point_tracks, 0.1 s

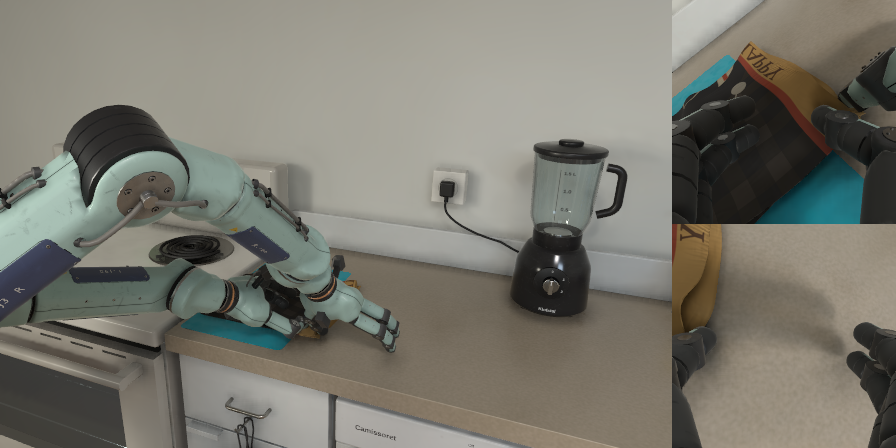R 37 213 1049, 35 58 73, 89 3 -45, 129, tips 0 -76 177, 15 75 178, -15 75 178. L -90 179 1116, 61 25 75, 53 58 -62, 50, tips 0 37 177, 15 -35 178, -15 -35 178. Camera 569, 1 -95 -32
0: (332.3, 302.4, 0.962)
1: (320.9, 326.7, 1.083)
2: (389.4, 336.2, 1.016)
3: (0.000, -0.076, 0.177)
4: (0.015, 0.075, 0.178)
5: (-0.015, 0.075, 0.178)
10: (250.1, 300.5, 1.025)
11: (300.1, 320.2, 1.094)
12: (284.1, 297.4, 1.137)
13: (0.000, 0.037, 0.177)
14: (0.015, -0.035, 0.178)
15: (-0.015, -0.035, 0.178)

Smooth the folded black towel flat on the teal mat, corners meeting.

0: (331.8, 302.8, 0.963)
1: (320.0, 327.4, 1.085)
2: (389.8, 336.6, 1.016)
3: (0.000, -0.079, 0.176)
5: (-0.015, 0.076, 0.178)
10: (249.9, 302.1, 1.027)
11: (299.9, 321.6, 1.095)
12: (283.8, 298.7, 1.139)
